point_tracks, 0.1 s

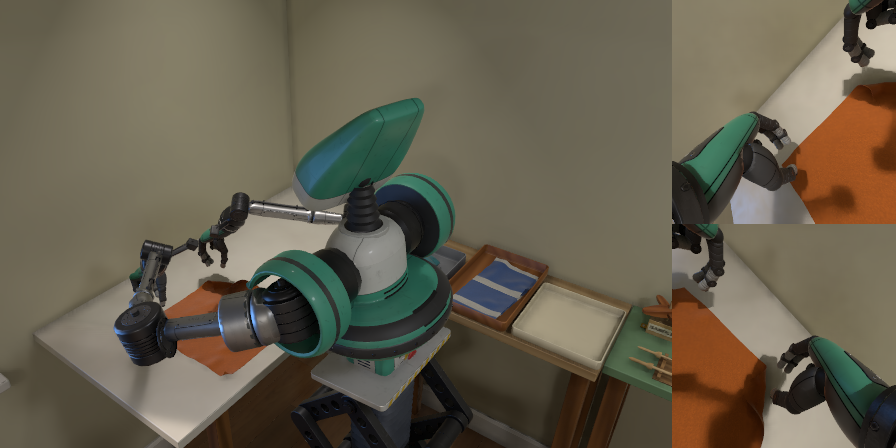R -352 113 1735, 5 87 49, -91 -16 39, 31, tips 15 24 124, 23 70 125, 6 70 125, -10 40 66, -22 39 59. L -478 199 1592, 4 88 48, 64 34 -68, 32, tips 15 -23 124, 23 -70 126, 6 -70 125, -10 -40 66, -21 -39 59. Base. Camera 1072, 0 -86 -51
0: (208.4, 226.0, 1.676)
1: (222.2, 263.1, 1.725)
2: (207.8, 259.9, 1.745)
3: (0.015, 0.024, 0.124)
4: (0.023, 0.070, 0.125)
5: (0.006, 0.070, 0.125)
6: (-0.010, 0.040, 0.066)
7: (-0.022, 0.039, 0.059)
10: (148.9, 259.0, 1.535)
11: (161.6, 301.0, 1.574)
12: (153.1, 292.8, 1.610)
13: (0.015, -0.023, 0.124)
14: (0.023, -0.070, 0.126)
15: (0.006, -0.070, 0.125)
16: (-0.010, -0.040, 0.066)
17: (-0.021, -0.039, 0.059)
base: (0.000, 0.000, 0.000)

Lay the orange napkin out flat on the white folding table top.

0: (208.5, 225.9, 1.675)
1: (222.3, 263.1, 1.724)
2: (207.8, 259.8, 1.744)
3: (0.015, 0.023, 0.125)
7: (-0.021, 0.039, 0.058)
10: (149.4, 258.6, 1.534)
11: (162.1, 300.7, 1.574)
12: (153.6, 292.5, 1.609)
14: (0.024, -0.070, 0.125)
